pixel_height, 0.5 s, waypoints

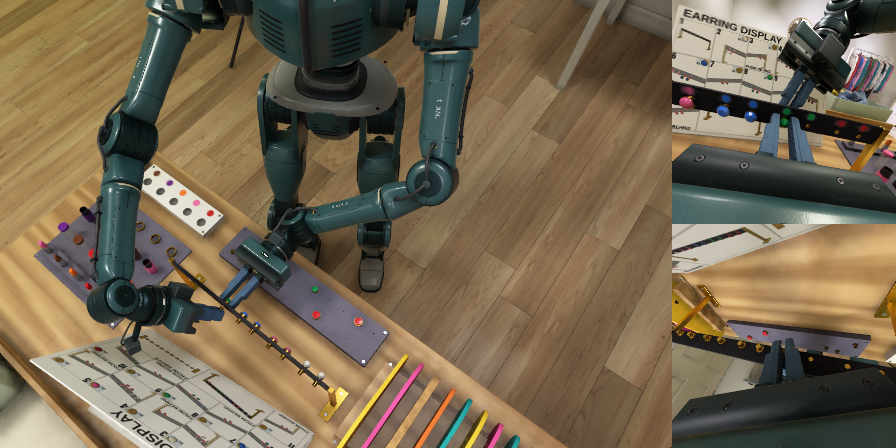R -258 918 313, 57 80 17, -73 40 56, 6. L -232 923 344, -62 0 -79, -79 0 62, 14. Base. Camera 1037, -2 88 48, 100 3 0

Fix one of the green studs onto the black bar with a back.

R216310118500500500501 L229299114500500500486 B500500500
